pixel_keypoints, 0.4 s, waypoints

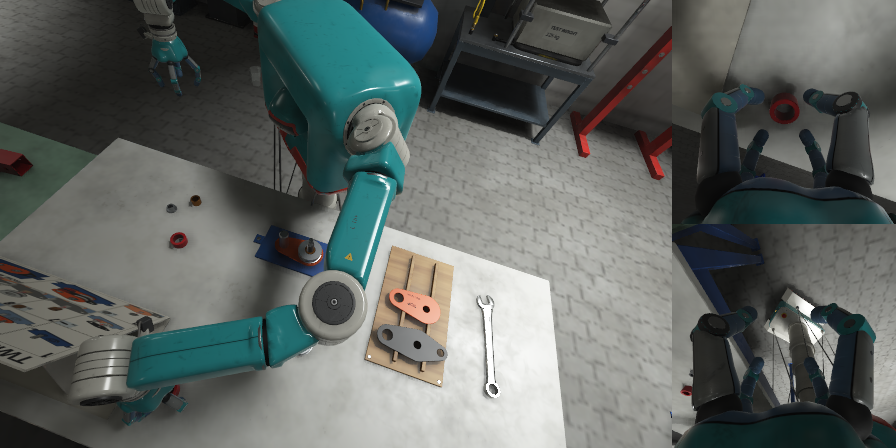R -453 -409 899, -13 56 82, 96 -13 24, 77, tips 0 -45 123, 45 0 123, 0 45 123, -45 0 123. L -312 299 563, -13 55 82, 51 -68 53, 59, tips 0 36 123, 36 0 123, 0 -36 123, -36 0 123. Base. Camera 703, 13 -56 -82

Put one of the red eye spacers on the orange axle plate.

R330223500323288499363287501i500500500m500500500r500500500 L307733533346718524315776530t500500500i500500500m500500500r500500500 B500500500
